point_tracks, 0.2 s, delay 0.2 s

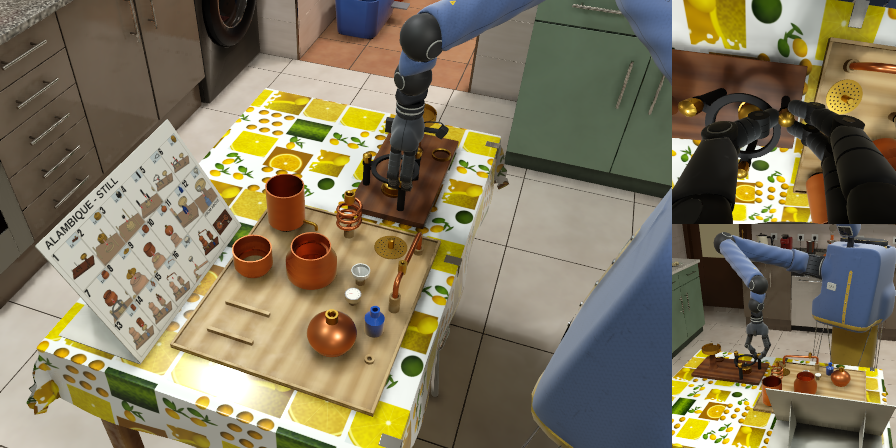R 155 -105 1508, -1 74 67, -31 64 -71, 9, tips 0 -17 176, 15 15 177, -15 14 178. Base. Camera 1046, 0 -74 -67
0: (406.6, 134.1, 1.428)
1: (403.9, 173.7, 1.518)
2: (401.0, 181.0, 1.498)
3: (0.000, -0.017, 0.176)
4: (0.015, 0.015, 0.177)
5: (-0.015, 0.014, 0.178)
base: (0.000, 0.000, 0.000)

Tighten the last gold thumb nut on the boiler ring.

0: (407.1, 134.1, 1.427)
1: (406.1, 175.7, 1.512)
2: (399.9, 179.1, 1.503)
3: (0.000, -0.007, 0.172)
4: (0.015, 0.007, 0.175)
5: (-0.015, 0.007, 0.175)
